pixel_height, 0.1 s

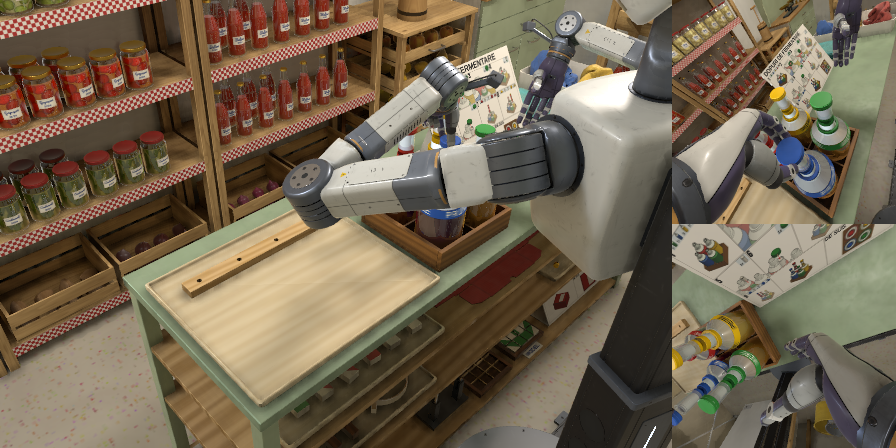R 489 693 1407, -48 33 -81, -1 92 39, 96, tips 15 -12 123, 21 106 124, 4 106 125, -13 107 122, -28 104 102. L 249 659 1175, 19 98 4, 4 3 -100, 37, tips 15 -20 124, 23 -73 126, 5 -70 125, -10 -44 56, -22 -42 51. Base. Camera 963, 0 61 80, 100 0 0

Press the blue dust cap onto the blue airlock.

R527105269 L448138302500500500485t504464487i497523494m500515494r499500499l500500500 B500500500
